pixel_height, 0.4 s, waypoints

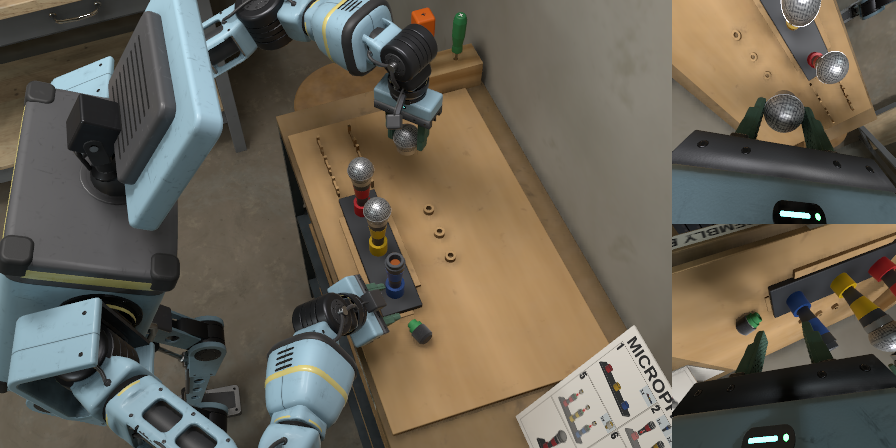R 12 1192 628, 48 72 50, -43 -30 85, 49. L 64 1056 898, 0 100 0, -85 0 53, 50. Base. Camera 1291, -5 83 56, 100 6 0

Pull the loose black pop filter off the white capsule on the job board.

R396307105502528545500 L406136236500500500490 B500500500
